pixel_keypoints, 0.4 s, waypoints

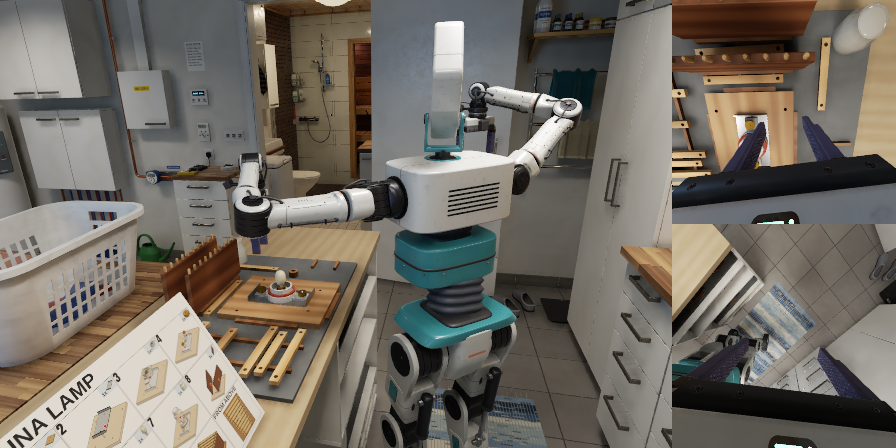R 521 -232 1615, 3 94 33, 91 -16 38, 128. L -237 66 1339, 4 94 33, 12 -33 94, 68. Base. Camera 647, -3 -94 -33

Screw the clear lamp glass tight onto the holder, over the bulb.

R638359500620410500651404500 L407467567404512562419524571 B499500500
